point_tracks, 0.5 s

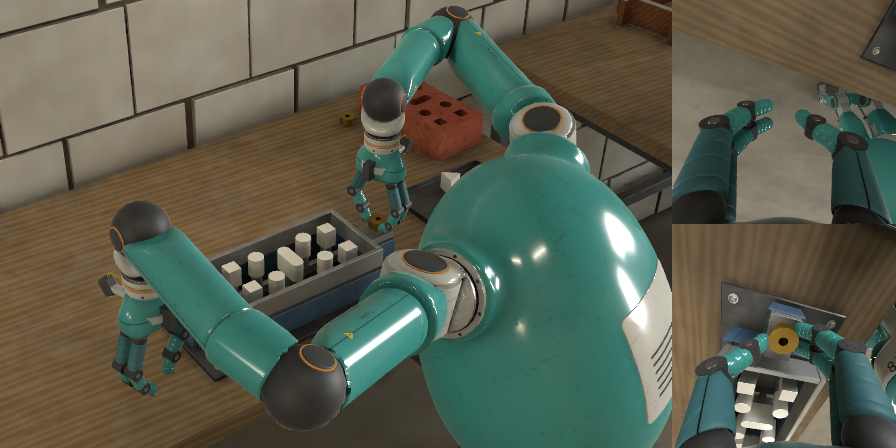R 73 -10 1950, -2 82 58, 82 35 -46, 25, tips 0 -24 145, 12 19 147, -12 17 147. L -240 199 1495, -1 82 58, 62 -44 64, 24, tips 0 21 146, 12 -20 146, -12 -20 147. Base. Camera 2059, 2 -82 -58
0: (380.0, 158.6, 1.881)
1: (366.4, 212.9, 1.960)
2: (387.8, 221.7, 1.939)
3: (0.000, -0.024, 0.145)
4: (0.012, 0.019, 0.147)
5: (-0.012, 0.017, 0.147)
10: (147.8, 302.1, 1.426)
11: (167.0, 363.4, 1.509)
12: (143.2, 380.7, 1.481)
13: (0.000, 0.021, 0.146)
14: (0.012, -0.020, 0.146)
15: (-0.012, -0.020, 0.147)
base: (0.000, 0.000, 0.000)

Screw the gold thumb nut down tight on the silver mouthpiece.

0: (379.9, 158.2, 1.880)
1: (376.8, 211.9, 1.962)
2: (376.8, 221.7, 1.938)
3: (0.000, -0.017, 0.143)
4: (0.012, 0.011, 0.144)
5: (-0.012, 0.011, 0.145)
10: (147.9, 302.1, 1.426)
11: (167.2, 363.3, 1.509)
12: (143.4, 380.7, 1.481)
13: (0.000, 0.021, 0.145)
14: (0.012, -0.021, 0.146)
15: (-0.012, -0.021, 0.146)
